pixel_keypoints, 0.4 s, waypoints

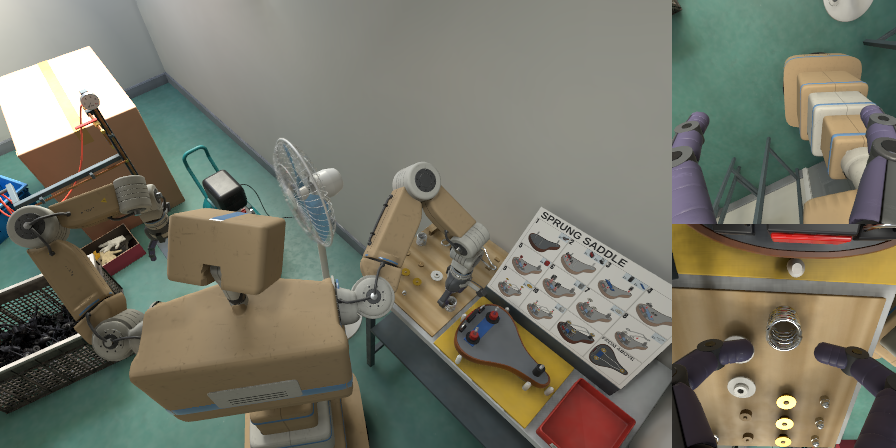R 361 229 1247, 6 64 77, -76 53 -38, 47, tips 0 -32 131, 0 31 131. L -464 88 1184, 6 63 77, 99 -14 3, 126, tips 0 75 146, 0 -74 147. Base. Camera 1203, -7 -63 -77

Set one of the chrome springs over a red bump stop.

R619589525618609522607626525t500500500i500500500 L326505500 B500500500
